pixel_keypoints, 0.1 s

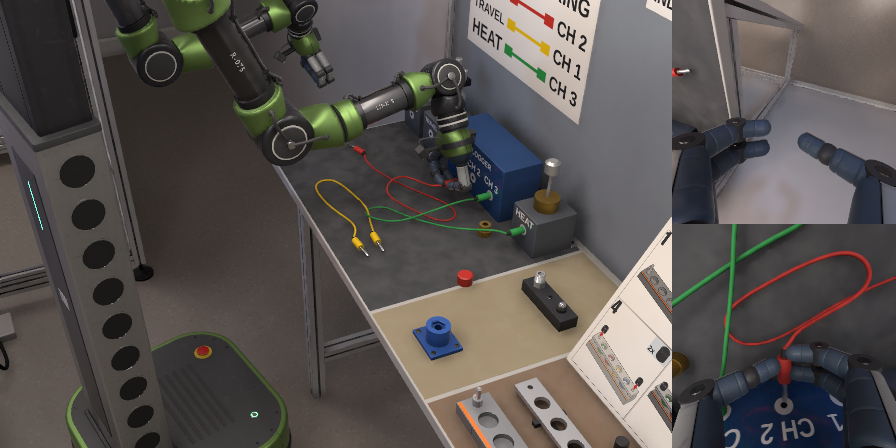R 232 -79 1672, -2 71 71, -46 -64 62, 6, tips 0 -12 128, 12 10 130, -12 12 131. L -34 -345 1980, 37 80 47, -40 -32 86, 26, tips 0 22 130, 12 -21 130, -12 -21 131. Base. Camera 989, -2 -80 -60

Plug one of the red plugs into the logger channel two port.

R620374501615446502610438499t500511493i500490494m500489494 L467225500481288502490293498t500500500i500500500m500500500 B500500500
